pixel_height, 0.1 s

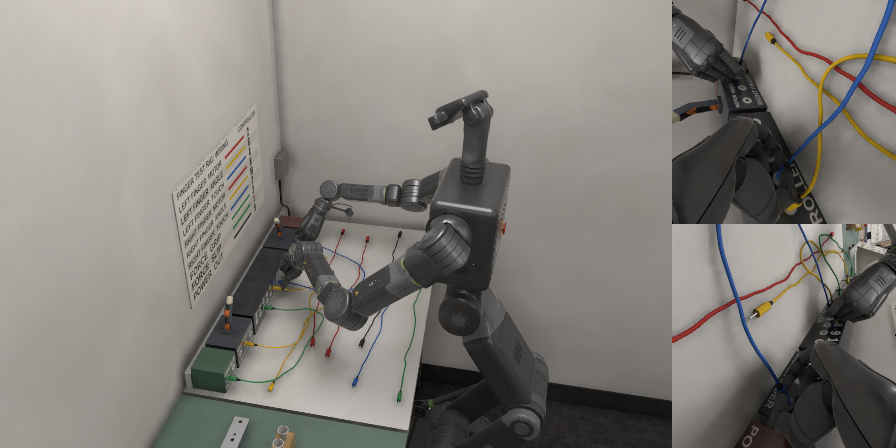R -140 1263 1912, -56 81 20, -12 16 -98, 1, tips 20 35 107, 19 57 108, 6 45 63, -10 43 56, -22 42 50. L -192 1263 1676, -62 79 -6, -12 -17 -98, 1, tips 18 -35 107, 19 -57 108, 7 -45 63, -10 -43 55, -22 -42 50. Base. Camera 1296, -1 53 85, 100 1 0

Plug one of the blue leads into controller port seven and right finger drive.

R300242034500500500499t500502499i500498499m500499500r500500500l500499500 L281283033500499500499t500498499i500502499m500500500r500500500l501501500 B500500500
